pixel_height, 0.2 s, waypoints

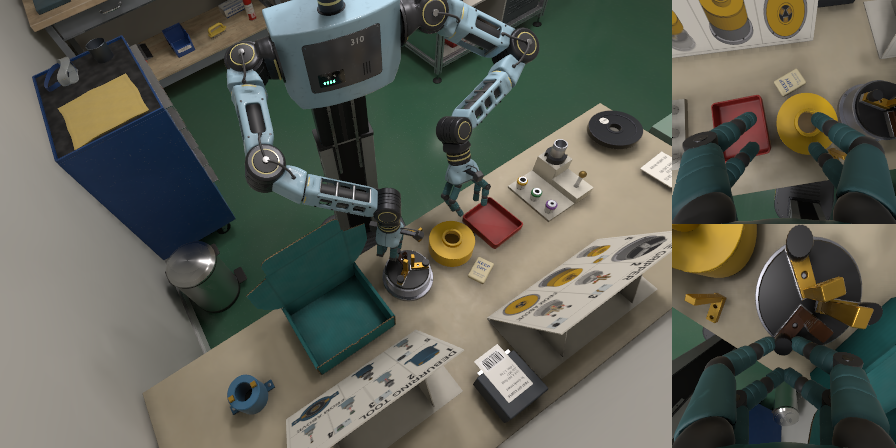R 8 1038 565, 1 100 0, -33 0 -94, 13, tips 19 -15 130, 19 14 130, -19 5 126, -19 -5 127. L 229 967 651, 19 87 -46, -92 -1 -39, 56, tips 19 36 131, 19 -36 131, -19 -36 131, -19 36 131. Base. Camera 1138, -12 84 54, 99 15 0

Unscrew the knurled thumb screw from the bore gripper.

R389251100500450500487t500518492i500473485m500484490r500517490 L467203171500500500500t500500500i500500500m500500500r500500500 B500500500
